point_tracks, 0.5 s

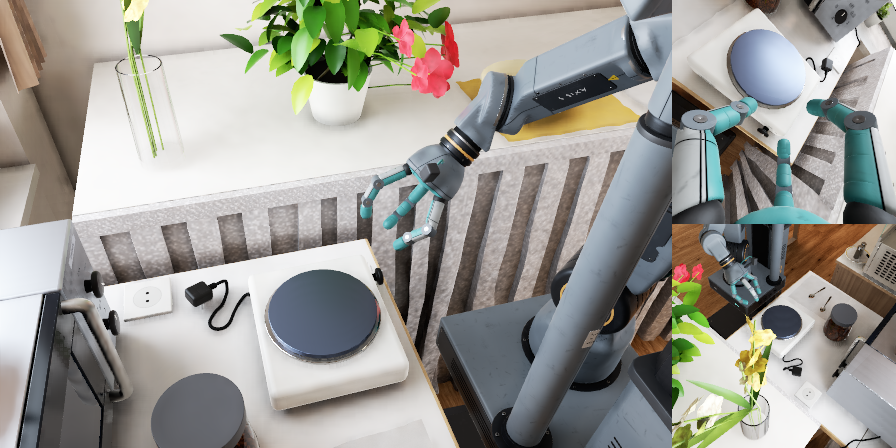R 80 0 866, -65 71 28, -47 -66 59, 62, tips 0 -42 147, 33 19 147, -33 19 147. Camera 767, 0 -74 -67
0: (438.1, 167.9, 0.832)
1: (399.1, 240.6, 0.841)
2: (372.1, 206.4, 0.890)
3: (0.000, -0.042, 0.147)
4: (0.033, 0.019, 0.147)
5: (-0.033, 0.019, 0.147)

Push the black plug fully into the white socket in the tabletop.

0: (348.3, 190.9, 0.837)
1: (314.4, 261.9, 0.856)
2: (287.7, 232.9, 0.879)
3: (0.000, -0.036, 0.146)
4: (0.031, 0.018, 0.146)
5: (-0.031, 0.018, 0.146)
